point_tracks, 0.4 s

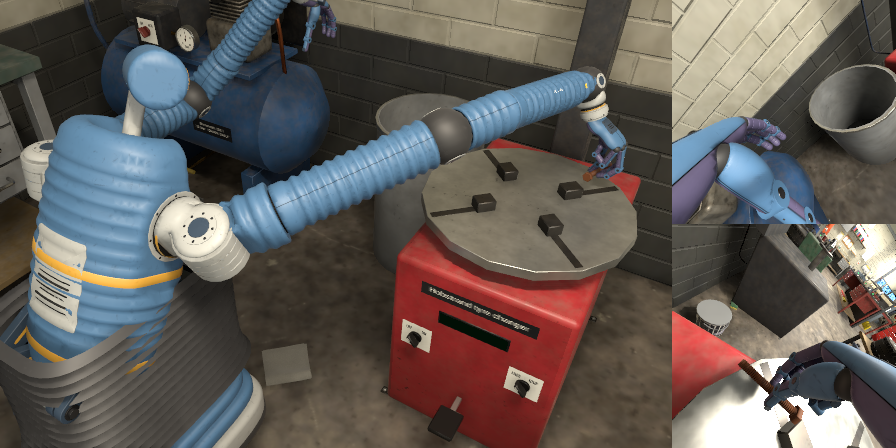R 684 -143 1541, -5 74 67, 70 50 -50, 11, tips 16 30 144, 24 57 142, 6 55 142, -9 36 58. L -53 -549 1754, 1 78 62, -54 53 -66, 116, tips 15 27 139, 23 -111 142, 6 -111 142, -11 -112 137. Camera 1584, -1 -78 -62
0: (612.1, 129.8, 1.460)
1: (590.0, 165.9, 1.549)
2: (600.8, 171.2, 1.533)
3: (0.016, 0.030, 0.144)
4: (0.024, 0.057, 0.142)
5: (0.006, 0.055, 0.142)
6: (-0.009, 0.036, 0.058)
10: (316.3, -1.5, 1.680)
11: (304.4, 47.0, 1.710)
12: (329.8, 32.3, 1.799)
13: (0.015, 0.027, 0.139)
14: (0.023, -0.111, 0.142)
15: (0.006, -0.111, 0.142)
16: (-0.011, -0.112, 0.137)

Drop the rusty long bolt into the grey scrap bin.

0: (594.9, 112.3, 1.472)
1: (579.6, 152.1, 1.552)
2: (587.1, 154.4, 1.542)
3: (0.017, 0.039, 0.144)
4: (0.023, 0.053, 0.140)
5: (0.006, 0.050, 0.140)
10: (316.2, -1.3, 1.680)
11: (304.4, 47.2, 1.710)
12: (329.8, 32.5, 1.800)
